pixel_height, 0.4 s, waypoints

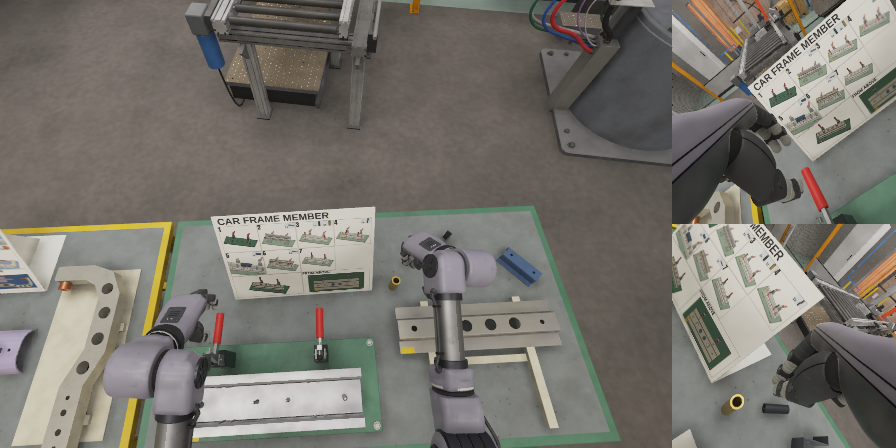R 191 787 275, 0 100 0, -54 0 84, 0, tips 14 43 124, 21 53 126, 5 51 125, -12 41 61, -27 38 55. L -281 723 119, 0 100 0, 0 0 -100, 44, tips 15 -17 124, 23 -76 125, 5 -76 125, -11 -40 66, -27 -37 59. Base. Head 0 64. Camera 985, 0 90 44, 100 0 0

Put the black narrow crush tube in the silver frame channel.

R409261198499500500500t501505498i500496499m500498500r500500500l500501501 L208319262500500500501t500500500m500500500r500500500l500500500 B570464500 E501500
